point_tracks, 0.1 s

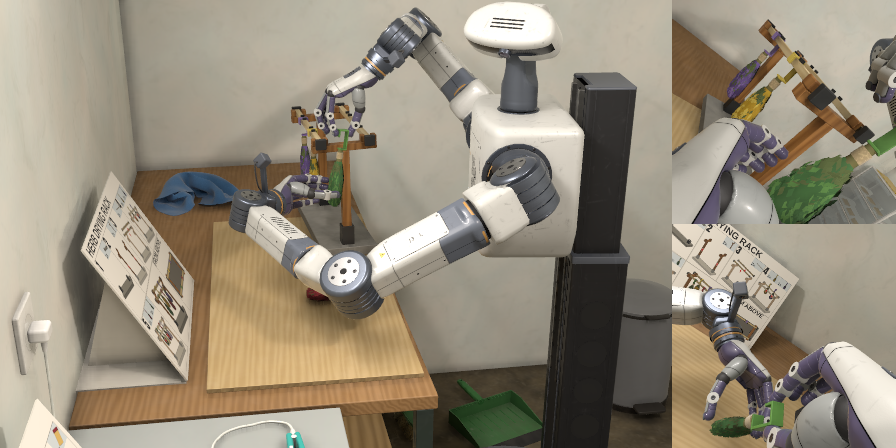R 11 -200 1889, -10 95 31, -99 -6 -12, 25, tips 14 28 125, 22 59 125, 4 76 126, -13 77 122, -27 79 109. L -17 -77 1926, 96 -1 29, 27 35 -90, 69, tips 16 -5 124, 21 -89 125, 4 -89 125, -13 -90 122, -28 -91 108. Base. Camera 827, -2 -93 -37
0: (345.8, 72.3, 1.852)
1: (350.5, 129.6, 1.891)
2: (329.7, 128.0, 1.886)
3: (0.014, 0.028, 0.125)
4: (0.022, 0.059, 0.125)
5: (0.004, 0.076, 0.126)
6: (-0.013, 0.077, 0.122)
7: (-0.027, 0.079, 0.109)
10: (273.1, 187.2, 1.892)
11: (332.9, 194.0, 1.886)
12: (322.0, 181.2, 1.966)
13: (0.016, -0.005, 0.124)
14: (0.021, -0.089, 0.125)
15: (0.004, -0.089, 0.125)
16: (-0.013, -0.090, 0.122)
17: (-0.028, -0.091, 0.108)
base: (0.000, 0.000, 0.000)

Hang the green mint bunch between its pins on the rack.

0: (358.1, 64.5, 1.851)
1: (359.5, 121.7, 1.890)
2: (345.6, 120.7, 1.886)
3: (0.017, 0.043, 0.121)
4: (0.021, 0.046, 0.121)
5: (0.004, 0.077, 0.126)
6: (-0.013, 0.078, 0.122)
10: (265.3, 186.7, 1.882)
11: (325.0, 196.9, 1.879)
12: (314.5, 183.7, 1.958)
13: (0.016, -0.004, 0.125)
14: (0.020, -0.088, 0.125)
17: (-0.028, -0.092, 0.108)
